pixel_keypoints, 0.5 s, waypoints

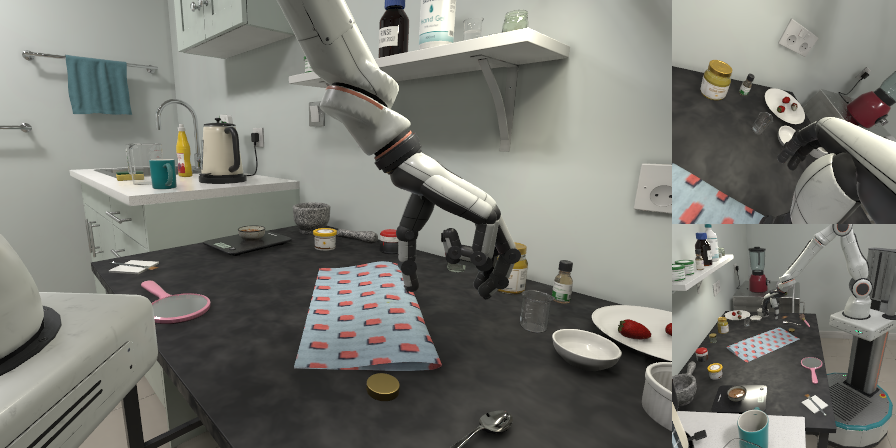R 165 84 560, 0 97 23, 100 2 -8, 82, tips 21 15 177, 34 118 178, 9 119 178, -14 57 94, -30 56 84. Camera 320, 0 -97 -22

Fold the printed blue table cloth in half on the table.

R658396547615511544687513544t500496500i500503500m500503500r500500500l500500500
